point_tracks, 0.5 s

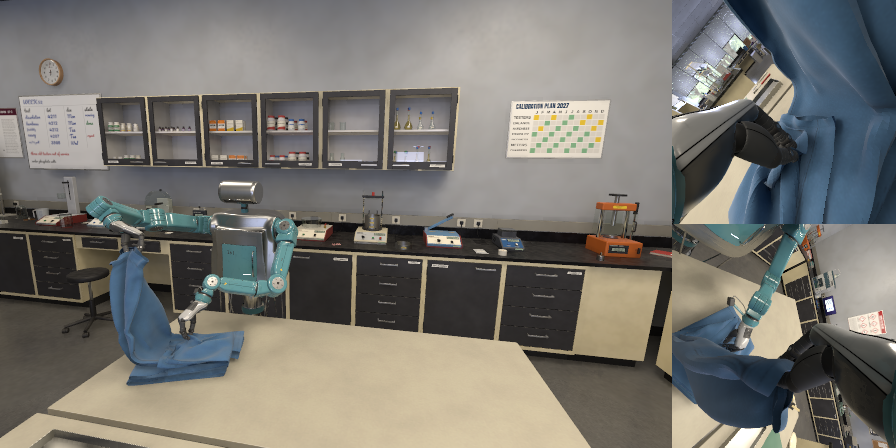R -765 121 1180, 14 96 -24, 96 -7 26, 1, tips 15 36 125, 22 51 126, 5 53 127. L -595 449 1260, -5 100 7, 40 -4 92, 0, tips 15 -36 126, 22 -49 125, 8 -50 127. Base. Camera 778, 1 -98 -18
0: (132.0, 224.5, 1.209)
1: (128.4, 255.5, 1.177)
2: (134.6, 254.9, 1.183)
3: (0.015, 0.036, 0.125)
4: (0.022, 0.051, 0.126)
5: (0.005, 0.053, 0.127)
10: (187.2, 305.6, 1.252)
11: (188.8, 333.9, 1.269)
12: (184.7, 335.8, 1.251)
13: (0.015, -0.036, 0.126)
14: (0.022, -0.049, 0.125)
15: (0.008, -0.050, 0.127)
base: (0.000, 0.000, 0.000)

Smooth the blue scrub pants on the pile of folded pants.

0: (132.1, 224.3, 1.209)
1: (128.5, 255.3, 1.178)
2: (134.5, 254.7, 1.183)
3: (0.019, 0.069, 0.111)
4: (0.019, 0.031, 0.116)
5: (0.005, 0.040, 0.120)
10: (180.4, 304.3, 1.264)
11: (183.6, 332.5, 1.280)
12: (180.3, 334.5, 1.260)
13: (0.018, -0.070, 0.110)
14: (0.018, -0.029, 0.115)
15: (0.005, -0.037, 0.119)
